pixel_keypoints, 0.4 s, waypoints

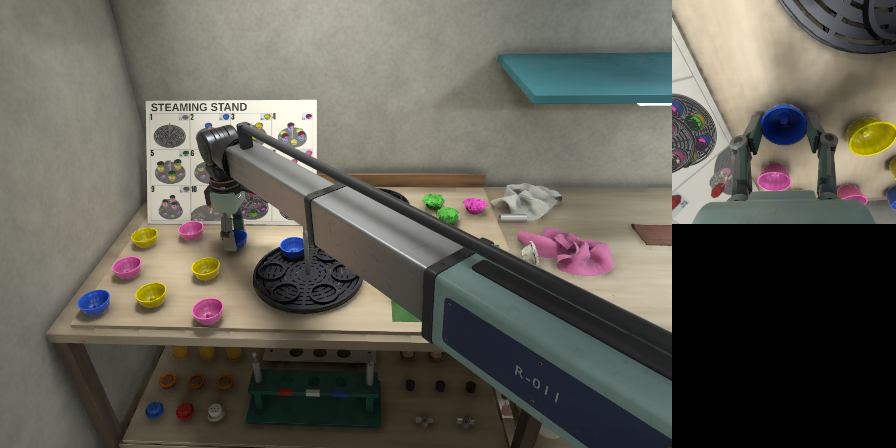R -231 30 1101, 2 84 55, -16 54 -82, 54. Base. Camera 1456, -3 -84 -55

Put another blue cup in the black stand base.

R391446495403503493393527498 B500500500
